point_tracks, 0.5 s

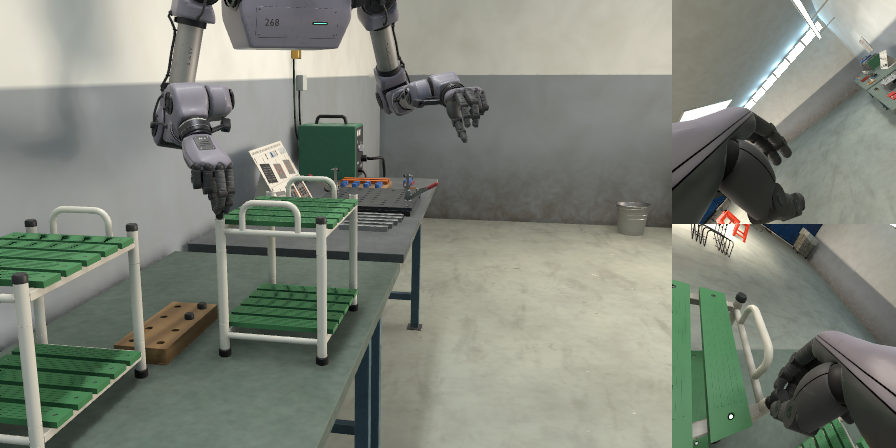R -225 -35 1338, 1 98 19, 55 15 -82, 11, tips 14 35 124, 22 63 125, 5 60 125, -12 43 55, -28 40 51. L 292 -211 1553, 15 89 -44, -8 45 89, 43, tips 15 -18 124, 23 -76 126, 5 -75 126, -11 -40 66, -27 -38 60. Base. Camera 556, 0 -98 -21
0: (214.7, 141.6, 1.315)
1: (214.4, 203.5, 1.351)
2: (221.1, 205.6, 1.325)
3: (0.014, 0.035, 0.124)
4: (0.022, 0.063, 0.125)
5: (0.005, 0.060, 0.125)
6: (-0.012, 0.043, 0.055)
7: (-0.028, 0.040, 0.051)
10: (454.0, 85.1, 1.606)
11: (462.8, 136.2, 1.581)
12: (469.7, 120.0, 1.526)
13: (0.015, -0.018, 0.124)
14: (0.023, -0.076, 0.126)
15: (0.005, -0.075, 0.126)
16: (-0.011, -0.040, 0.066)
17: (-0.027, -0.038, 0.060)
base: (0.000, 0.000, 0.000)

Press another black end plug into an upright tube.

0: (214.5, 146.1, 1.318)
1: (215.7, 208.0, 1.349)
2: (220.1, 209.4, 1.332)
3: (0.020, 0.072, 0.104)
4: (0.020, 0.042, 0.117)
5: (0.005, 0.042, 0.115)
6: (-0.012, 0.043, 0.056)
7: (-0.027, 0.040, 0.051)
10: (454.0, 85.1, 1.606)
11: (462.8, 136.2, 1.581)
12: (469.6, 120.0, 1.526)
16: (-0.012, -0.040, 0.065)
17: (-0.027, -0.038, 0.059)
